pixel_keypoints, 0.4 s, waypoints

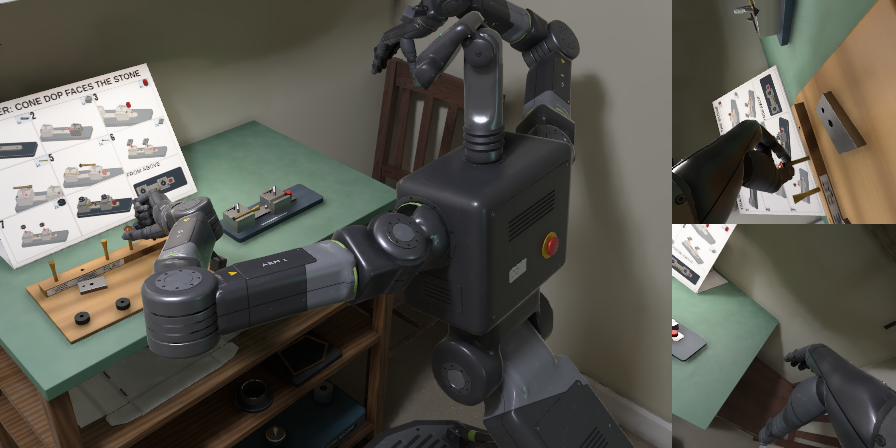R 132 -325 1503, -2 83 55, -72 -39 57, 96, tips 15 -12 123, 21 106 124, 4 106 125, -13 107 122, -28 104 102. L -392 15 1315, -89 33 30, -8 56 -83, 0, tips 15 -38 124, 16 -56 125, 7 -44 68, -10 -40 60, -21 -40 54. Camera 810, 2 -83 -55

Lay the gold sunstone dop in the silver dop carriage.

R563196500580288500539267500 L346468493t501490496i502511496m500500496r500499496l500499497
